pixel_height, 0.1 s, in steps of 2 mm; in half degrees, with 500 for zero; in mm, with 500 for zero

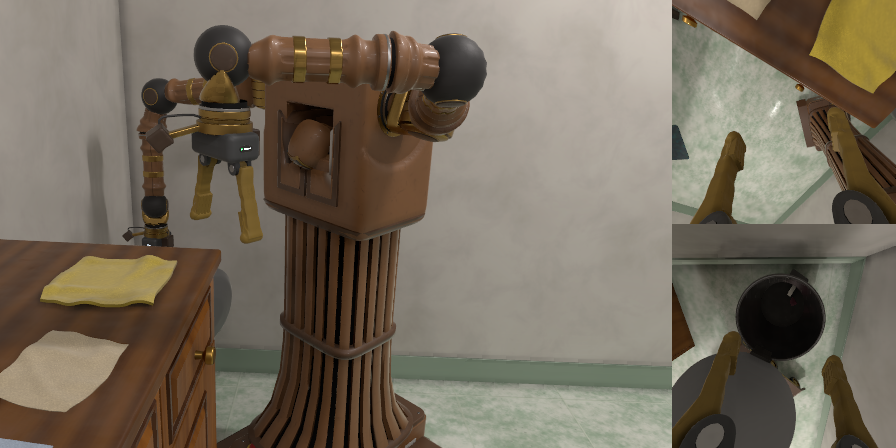R -481 677 1487, 1 100 0, 25 0 97, 100. L -135 237 696, -1 100 0, -72 0 70, 100. Camera 1220, 2 32 95, 100 -5 0

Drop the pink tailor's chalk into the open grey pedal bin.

done
